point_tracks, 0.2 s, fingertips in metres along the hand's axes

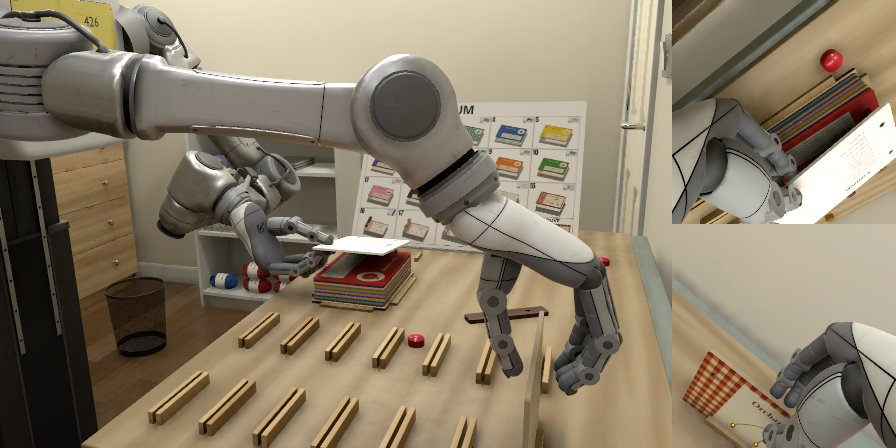R 166 112 501, 4 97 24, 96 3 -28, 24, tips 15 30 134, 25 71 136, 7 71 135, -12 71 131. L -17 35 942, 93 2 -37, -6 -98 -20, 0, tips 17 -41 134, 25 -57 135, 7 -55 134, -11 -53 131. Base. Camera 1198, -4 -97 -25
0: (544.5, 217.9, 0.472)
1: (510.0, 357.8, 0.507)
2: (566.9, 362.8, 0.495)
3 thumb: (0.015, 0.030, 0.134)
4 index: (0.025, 0.071, 0.136)
5 middle: (0.007, 0.071, 0.135)
6 ring: (-0.012, 0.071, 0.131)
10: (255.1, 243.5, 0.986)
11: (323.4, 239.7, 0.940)
12: (324.2, 252.3, 0.944)
13 thumb: (0.017, -0.041, 0.134)
14 index: (0.025, -0.057, 0.135)
15 middle: (0.007, -0.055, 0.134)
16 ring: (-0.011, -0.053, 0.131)
base: (0.000, 0.000, 0.000)

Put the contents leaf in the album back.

0: (543.4, 217.8, 0.472)
1: (509.4, 357.6, 0.507)
2: (565.6, 362.6, 0.495)
5 middle: (0.007, 0.070, 0.136)
10: (255.9, 243.5, 0.987)
11: (324.3, 239.3, 0.941)
12: (325.0, 252.1, 0.944)
13 thumb: (0.016, -0.056, 0.128)
14 index: (0.023, -0.047, 0.131)
15 middle: (0.006, -0.053, 0.133)
16 ring: (-0.011, -0.051, 0.131)
